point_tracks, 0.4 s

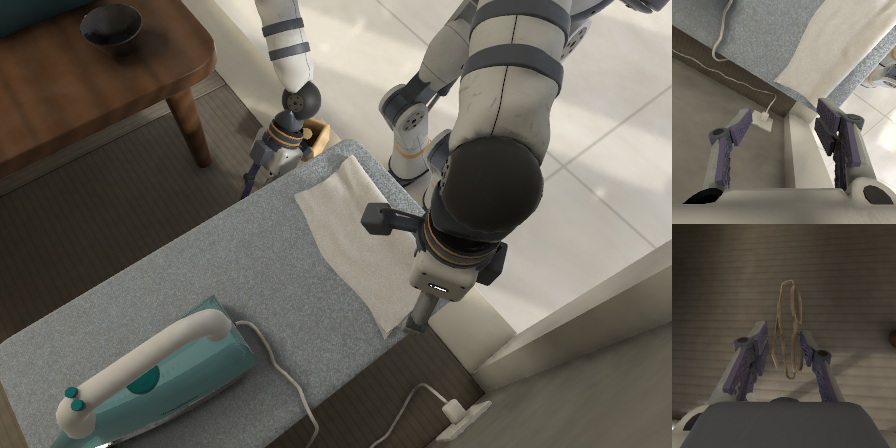R -166 -46 927, -46 74 49, -63 -66 41, 42. L 101 75 538, -4 45 89, 36 -83 43, 80. Camera 879, 4 -45 -89
0: (275.5, 150.5, 0.868)
1: (260.2, 209.8, 0.914)
2: (243.0, 189.9, 0.940)
10: (449.2, 246.3, 0.431)
11: (434.2, 251.0, 0.560)
12: (410.2, 328.5, 0.517)

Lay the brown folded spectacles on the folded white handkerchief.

0: (277.6, 142.7, 0.860)
1: (260.8, 201.5, 0.908)
2: (245.8, 184.4, 0.929)
10: (449.1, 246.4, 0.431)
11: (434.2, 251.0, 0.560)
12: (410.2, 328.6, 0.517)
